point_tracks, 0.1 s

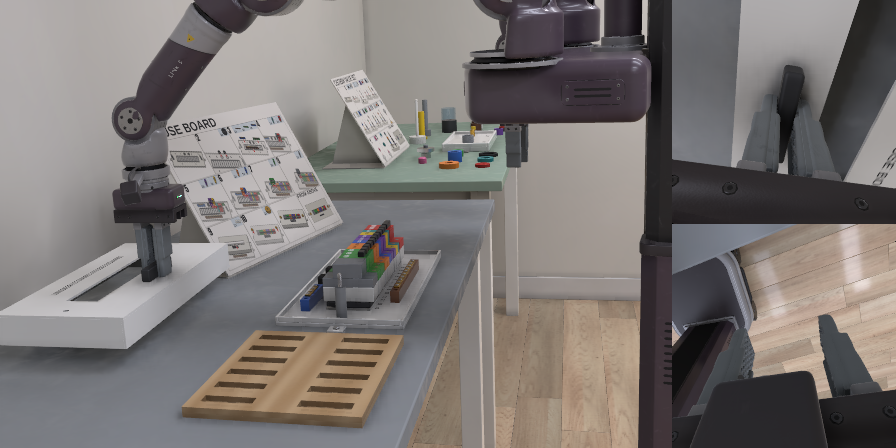R 371 -133 1791, 6 97 22, 40 -23 89, 58. L -268 65 1309, 6 97 22, -97 1 24, 14. Base. Camera 427, -6 -97 -22
0: (515.6, 98.9, 1.765)
1: (512.3, 160.9, 1.757)
2: (520.3, 154.9, 1.826)
10: (147.0, 187.4, 1.282)
11: (145.4, 266.1, 1.313)
12: (166.2, 266.3, 1.305)
base: (0.000, 0.000, 0.000)

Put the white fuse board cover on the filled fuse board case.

0: (515.8, 98.9, 1.765)
1: (512.4, 160.9, 1.757)
2: (520.4, 154.9, 1.826)
10: (160.9, 183.0, 1.276)
11: (163.0, 262.0, 1.306)
12: (175.4, 262.2, 1.301)
